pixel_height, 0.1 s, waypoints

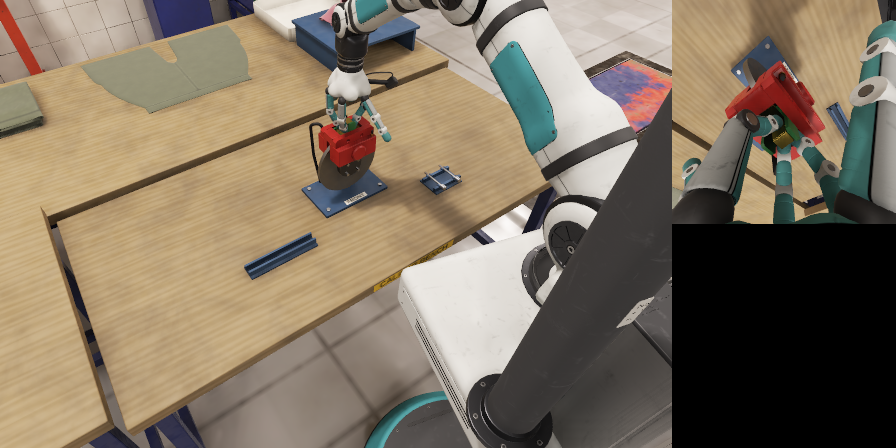R 16 658 930, -5 100 -6, -83 -7 -55, 10, tips 0 -16 146, 112 -37 130, 5 9 147, -7 9 147, -113 -37 129. Base. Camera 892, -1 74 67, 100 2 0

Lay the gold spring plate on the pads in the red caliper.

R346125232496500497490t500517490i499500501m494488492r507488492l500500500 B500500500
